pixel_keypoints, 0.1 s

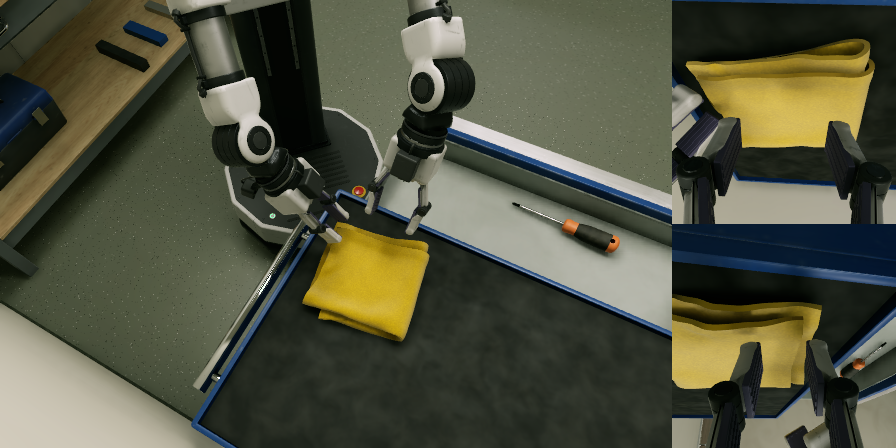R -3 1 856, 57 53 62, 29 -85 45, 31. L 88 -14 813, -23 77 60, 86 45 -25, 58. Camera 1766, -5 -48 -88

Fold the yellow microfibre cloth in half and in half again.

R457440505497521505506484504 L580387500
